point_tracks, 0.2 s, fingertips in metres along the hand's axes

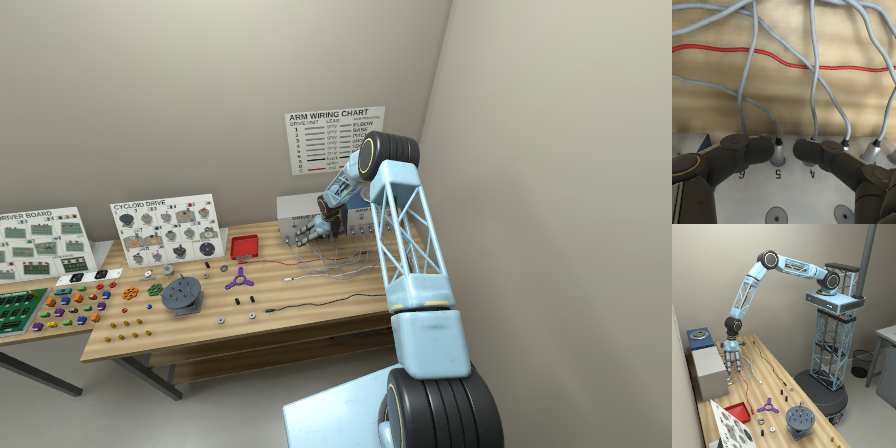R -51 64 1334, -11 54 84, -98 9 -19, 17, tips 0 -22 158, 30 125 157, 0 19 160, -30 122 159. Base. Camera 1075, 0 -70 -71
0: (326.4, 222.9, 1.233)
1: (328.1, 236.3, 1.337)
2: (320.2, 237.1, 1.330)
3 thumb: (0.000, -0.022, 0.158)
4 index: (0.030, 0.125, 0.157)
5 middle: (0.000, 0.019, 0.160)
6 ring: (-0.030, 0.122, 0.159)
base: (0.000, 0.000, 0.000)

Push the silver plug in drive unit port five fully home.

0: (326.4, 223.1, 1.236)
1: (328.1, 236.3, 1.340)
2: (320.2, 237.2, 1.333)
5 middle: (0.000, 0.020, 0.160)
6 ring: (-0.030, 0.125, 0.156)
